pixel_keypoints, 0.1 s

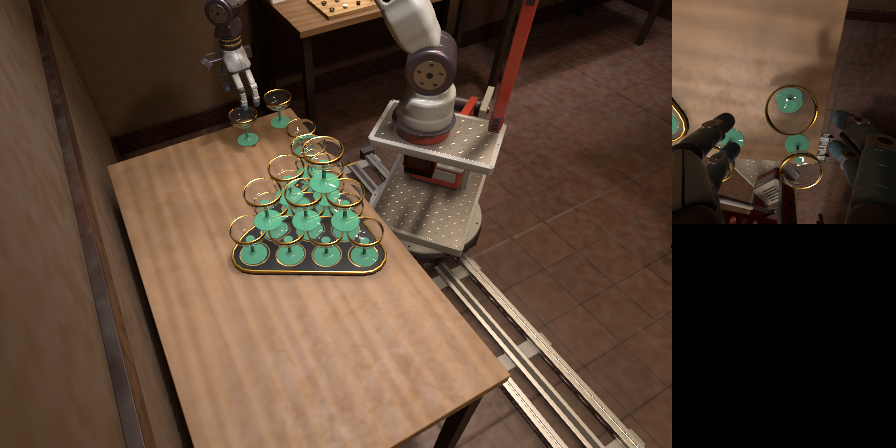R -279 -380 1358, 2 67 74, -56 -61 57, 104, tips 19 -60 147, 18 60 147, -18 60 147, -18 -60 147. Base. Camera 927, -2 -67 -75

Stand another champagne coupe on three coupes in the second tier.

R398262522415333520396303522t500500500i500500500m500500500r500500500 B500500500
